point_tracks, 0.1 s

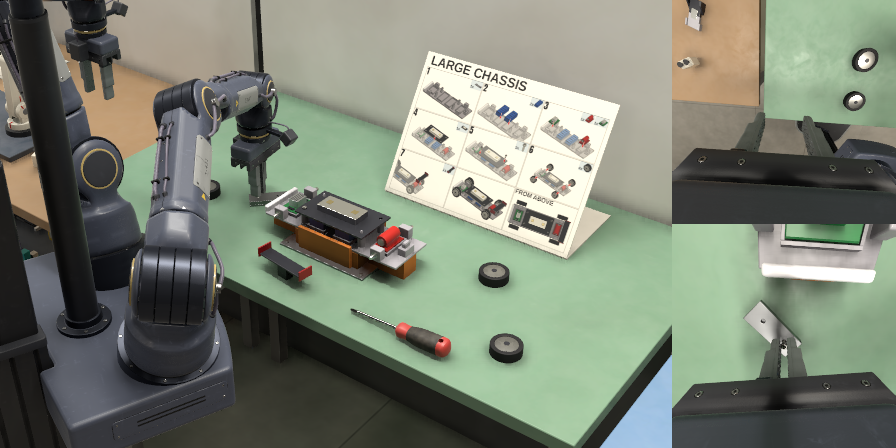R -159 -72 2084, 1 84 54, -50 47 -73, 8. L -481 -274 2061, 1 84 54, 79 33 -52, 48. Base. Camera 1101, -1 -84 -54
0: (254.3, 136.1, 2.019)
1: (261.2, 184.9, 2.094)
2: (253.7, 191.0, 2.073)
10: (89.7, 32.5, 1.996)
11: (109.2, 92.6, 2.043)
12: (86.9, 83.9, 2.079)
base: (0.000, 0.000, 0.000)

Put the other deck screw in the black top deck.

0: (254.2, 132.3, 2.014)
1: (260.0, 182.3, 2.087)
2: (254.6, 186.6, 2.072)
